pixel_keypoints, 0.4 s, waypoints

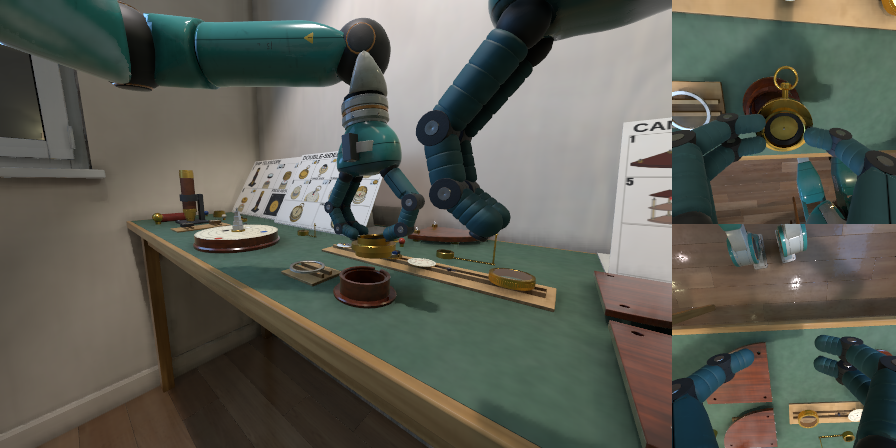R 108 4 108, 0 99 16, -74 -11 66, 57, tips 0 -38 136, 12 37 137, -12 37 137. L 50 21 334, 8 99 9, 73 1 -69, 34, tips 0 27 131, 12 -24 130, -12 -24 131. Base. Camera 155, 0 -99 -17

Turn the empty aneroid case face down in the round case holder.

R802089500877535520650499490t500500500i500500501m500500501 L534400483543540526520533492t500485492i500512495m500511495 B500500500
